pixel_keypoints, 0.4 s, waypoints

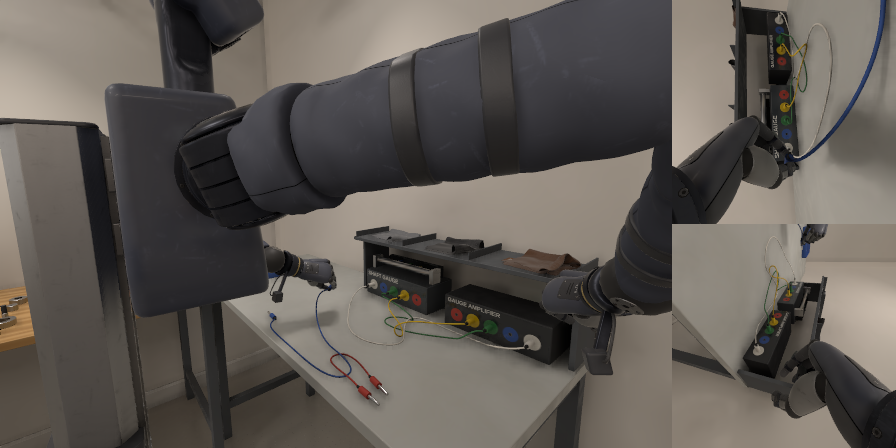R 426 171 547, 69 53 49, -51 -12 85, 12, tips 14 28 124, 15 66 125, 7 43 74, -10 40 66, -22 39 60. L -21 200 1000, 30 52 80, -95 14 27, 1, tips 15 -35 124, 16 -58 126, 7 -45 62, -10 -43 56, -22 -42 50. Base. Camera 432, -2 -99 -15

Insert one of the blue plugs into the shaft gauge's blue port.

R719602500755652496730639504t500500500i500500500m500501500r500500499l500500500 L484567518501590508505589509t503483494i503516494m500500500r500500500l500500500
